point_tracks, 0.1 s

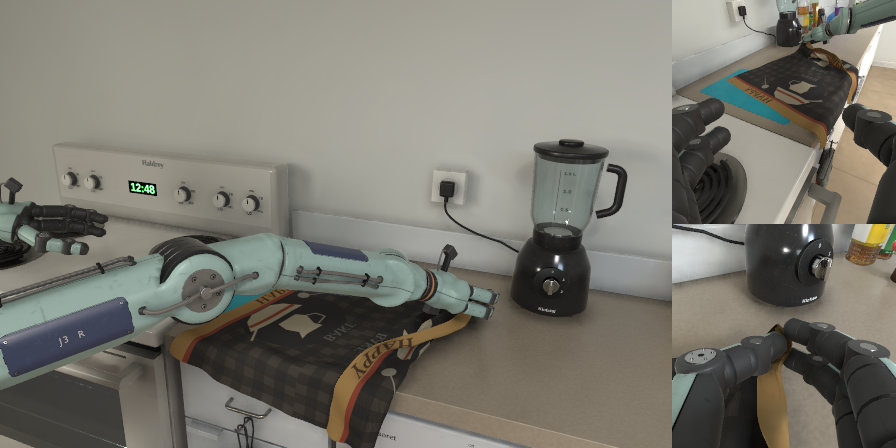R 299 154 1099, 75 22 62, 57 27 -78, 0, tips 0 -9 175, 15 9 177, -15 9 177. L -494 23 1060, 95 21 24, 16 32 -93, 110, tips 0 67 177, 15 -65 178, -15 -65 178. Camera 569, 1 -95 -32
0: (443.9, 289.3, 1.024)
1: (476.4, 295.9, 1.106)
2: (484.0, 299.5, 1.091)
3: (0.000, -0.009, 0.175)
4: (0.015, 0.009, 0.177)
5: (-0.015, 0.009, 0.177)
10: (20.6, 221.6, 1.032)
11: (76.8, 246.3, 1.000)
12: (94.7, 224.0, 1.121)
13: (0.000, 0.067, 0.177)
14: (0.015, -0.065, 0.178)
15: (-0.015, -0.065, 0.178)

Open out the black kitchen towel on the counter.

0: (445.5, 292.0, 1.022)
1: (477.9, 298.5, 1.105)
2: (485.5, 302.1, 1.089)
3: (0.000, -0.002, 0.172)
4: (0.015, 0.004, 0.174)
5: (-0.015, 0.003, 0.175)
10: (20.7, 221.7, 1.032)
11: (76.9, 246.4, 0.999)
12: (94.8, 224.0, 1.121)
14: (0.015, -0.066, 0.178)
15: (-0.015, -0.066, 0.178)
